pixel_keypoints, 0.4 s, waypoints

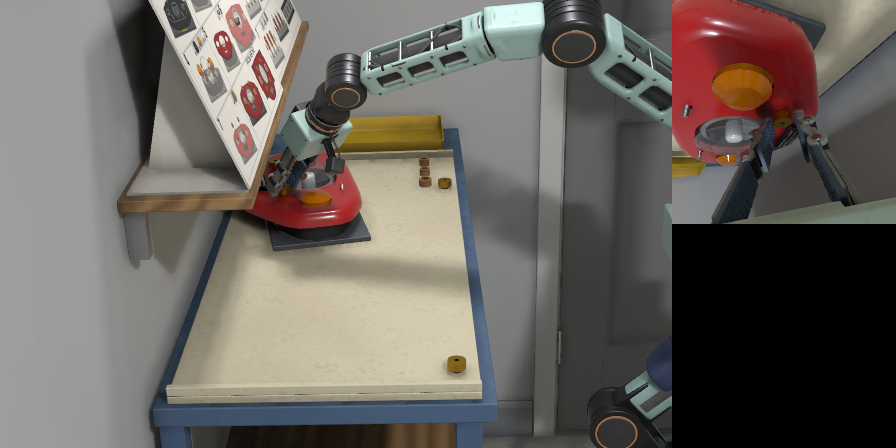R -90 -73 1951, -38 53 76, -75 30 -58, 28. Base. Camera 809, -5 -92 -40

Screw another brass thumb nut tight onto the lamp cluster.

R483369510456428504442443499 B500500500
